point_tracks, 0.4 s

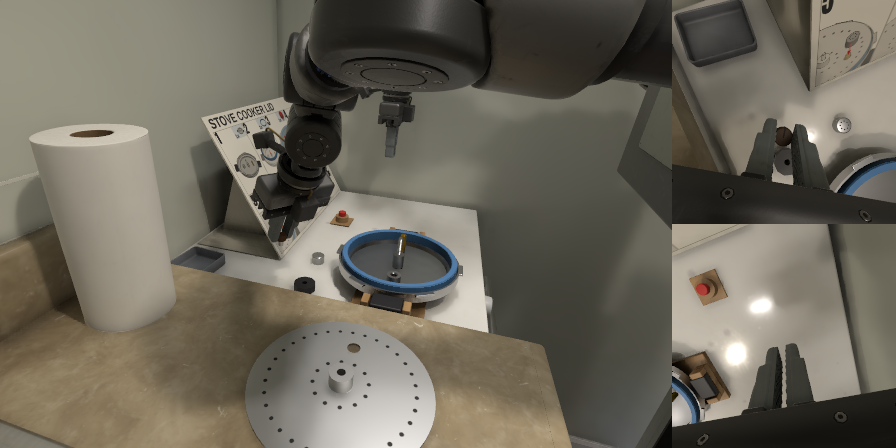R 134 -179 930, -4 90 43, 38 -38 84, 6. L -93 13 633, -31 64 70, 80 -22 55, 16. Base. Camera 391, 4 -90 -43
0: (394.7, 99.9, 0.879)
1: (388.0, 151.8, 0.919)
2: (390.8, 149.5, 0.941)
10: (296.9, 179.1, 0.549)
11: (289.3, 228.2, 0.643)
12: (270.2, 233.2, 0.623)
base: (0.000, 0.000, 0.000)

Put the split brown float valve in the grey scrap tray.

0: (394.7, 100.0, 0.879)
1: (387.9, 152.0, 0.918)
2: (390.8, 149.5, 0.942)
10: (265.6, 177.9, 0.565)
11: (249.2, 228.4, 0.647)
12: (240.0, 232.3, 0.632)
